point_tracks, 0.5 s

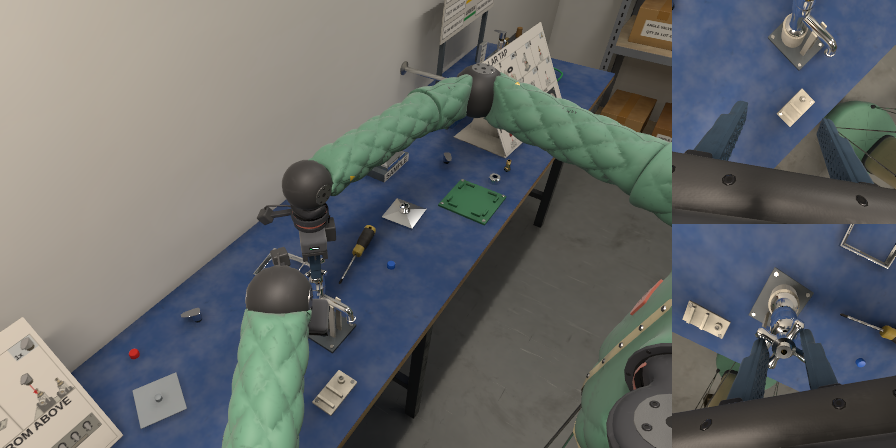R -43 84 1032, 4 73 68, -14 -67 73, 32. L -61 176 858, 6 38 93, 100 2 -7, 70. Base. Camera 965, -3 -73 -68
0: (309.7, 221.0, 0.950)
1: (315.3, 274.0, 1.013)
2: (312.5, 255.2, 1.051)
10: (288.4, 312.2, 0.747)
11: (325.1, 328.4, 0.855)
12: (272.1, 326.4, 0.861)
base: (0.000, 0.000, 0.000)

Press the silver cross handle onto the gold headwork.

0: (310.3, 222.2, 0.953)
1: (315.6, 273.1, 1.020)
2: (313.3, 257.8, 1.051)
10: (288.4, 312.3, 0.747)
11: (325.1, 328.5, 0.855)
12: (272.1, 326.4, 0.861)
